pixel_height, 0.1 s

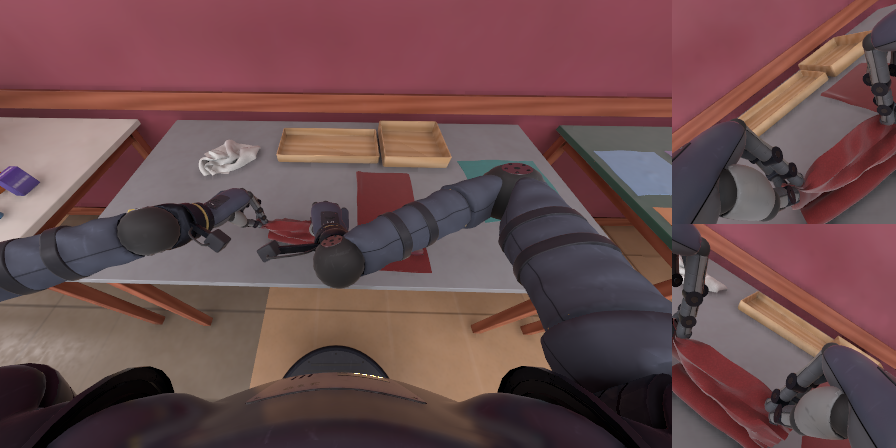R -43 440 298, -15 94 30, -2 -30 95, 0, tips 15 42 126, 25 48 125, 6 53 126, -10 41 60, -21 40 54. L -184 431 320, 25 94 22, -32 30 -90, 0, tips 15 -39 125, 25 -50 125, 7 -52 126, -10 -41 60, -21 -41 54. Base. Head 0 54. Camera 583, 0 81 58, 100 0 0

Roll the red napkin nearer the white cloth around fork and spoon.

R317234134499500501500t501511497i498496499m500496498r500500500l500500500 L258225142t501491497i498505498m500504498r500500500l500500500 B500500500
